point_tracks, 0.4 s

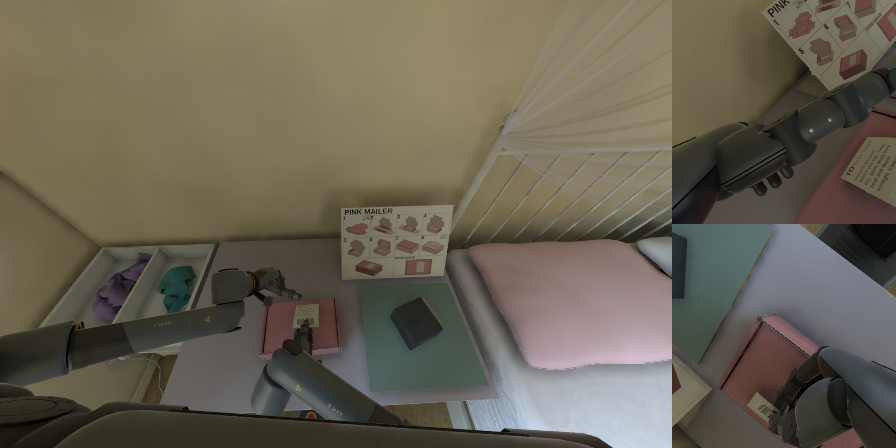R -89 304 664, 3 -58 82, 14 81 57, 0, tips 19 39 123, 24 52 121, 6 50 118, -14 62 121. L -194 221 713, 4 75 66, -26 65 -72, 39, tips 125 -14 39, 26 -69 125, 6 -69 125, -15 -70 121. Base. Head 3 48. Camera 1597, 0 -67 -74
0: (298.4, 370.6, 0.567)
1: (304.2, 323.6, 0.659)
2: (305.6, 327.3, 0.670)
3: (0.019, 0.039, 0.123)
4: (0.024, 0.052, 0.121)
5: (0.006, 0.050, 0.118)
6: (-0.014, 0.062, 0.121)
10: (264.8, 269.3, 0.634)
11: (269.9, 300.7, 0.692)
12: (278.3, 284.7, 0.734)
13: (0.125, -0.014, 0.039)
14: (0.026, -0.069, 0.125)
15: (0.006, -0.069, 0.125)
16: (-0.015, -0.070, 0.121)
base: (0.000, 0.000, 0.000)
head: (0.052, 0.839)

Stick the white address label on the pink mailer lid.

0: (298.2, 370.4, 0.569)
1: (303.9, 323.7, 0.662)
2: (305.4, 327.3, 0.673)
3: (0.020, 0.049, 0.119)
4: (0.024, 0.048, 0.118)
5: (0.006, 0.047, 0.116)
6: (-0.014, 0.063, 0.121)
10: (264.7, 269.0, 0.634)
11: (269.7, 300.5, 0.692)
12: (278.2, 284.4, 0.734)
14: (0.025, -0.069, 0.125)
head: (0.055, 0.838)
